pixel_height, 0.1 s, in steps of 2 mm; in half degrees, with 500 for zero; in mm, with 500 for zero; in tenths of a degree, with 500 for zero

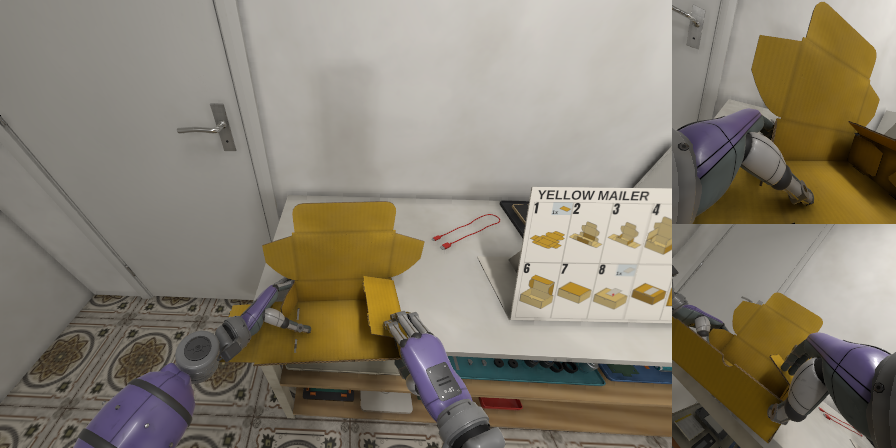R 107 473 201, -20 74 64, -23 -67 70, 55, tips 14 12 124, 20 81 125, 4 82 124, -12 84 122. L -74 533 313, 84 51 18, 3 29 -96, 90, tips 25 3 125, 21 -103 125, 4 -101 125, -13 -101 122. Base. Camera 1315, 0 66 75, 100 0 0

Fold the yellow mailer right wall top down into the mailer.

R392339422499494500473t502518498i501489499m500494500r500494500 L304310385503502503503t485500500i500511503m500505501r500505500 B500500500
